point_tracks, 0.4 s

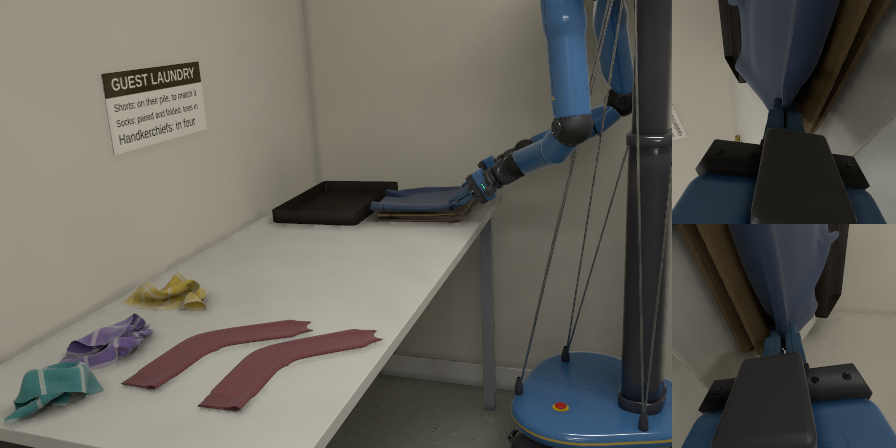R 442 -126 2376, -75 49 44, -56 -83 -4, 10. L 366 -66 2180, -75 49 44, 56 83 3, 8. Base. Camera 601, -8 -96 -27
0: (497.3, 166.8, 2.324)
1: (469.1, 189.1, 2.377)
2: (464.2, 181.7, 2.376)
10: (487.1, 181.3, 2.128)
11: (456.5, 205.1, 2.181)
12: (451.5, 197.7, 2.180)
base: (0.000, 0.000, 0.000)

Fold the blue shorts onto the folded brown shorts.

0: (499.6, 167.4, 2.320)
1: (471.0, 189.3, 2.373)
2: (466.8, 182.9, 2.372)
10: (489.6, 182.1, 2.124)
11: (458.8, 205.8, 2.177)
12: (454.0, 198.6, 2.176)
